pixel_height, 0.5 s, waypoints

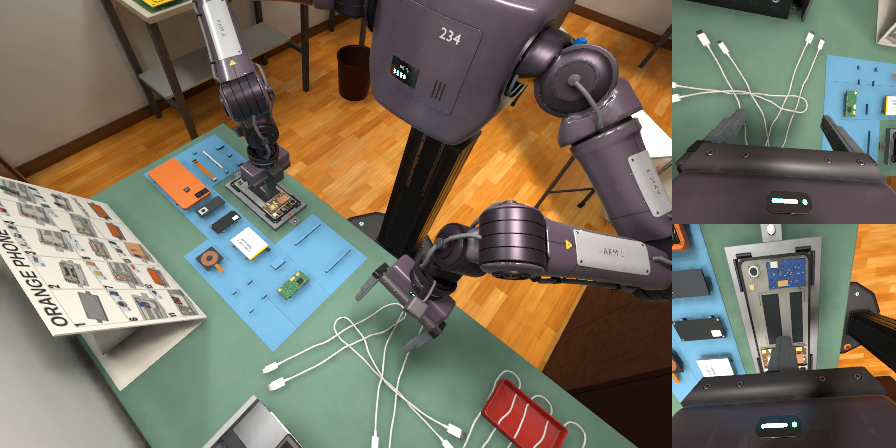R -130 685 548, 0 100 0, 68 0 73, 0. L 122 594 195, -38 91 -18, -70 -15 70, 110. Base. Camera 719, 5 83 55, 100 -6 0

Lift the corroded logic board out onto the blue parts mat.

R272193040499500500540 L385318125500500499500 B500500500
